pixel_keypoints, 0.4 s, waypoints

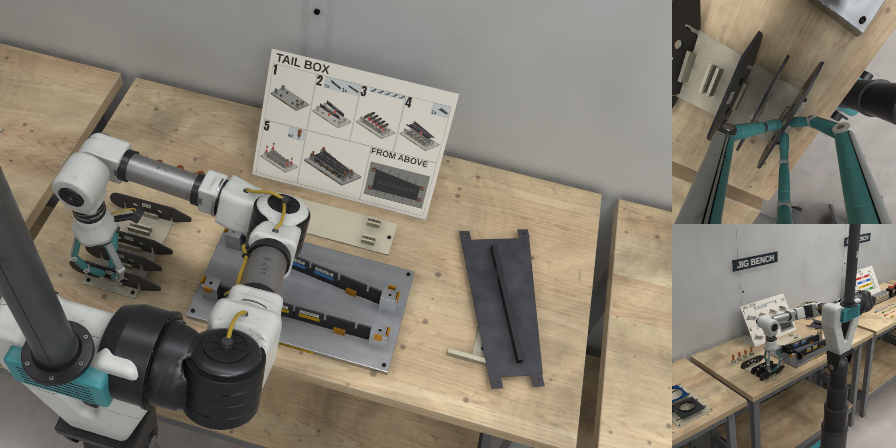R -467 96 1619, -6 58 81, -27 77 -58, 14, tips 0 -10 200, 13 7 199, -13 8 199. Base. Camera 1446, 6 -58 -81

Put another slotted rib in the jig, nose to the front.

R264519500277562497273574502t500511497i496498500m502498500 B500500500
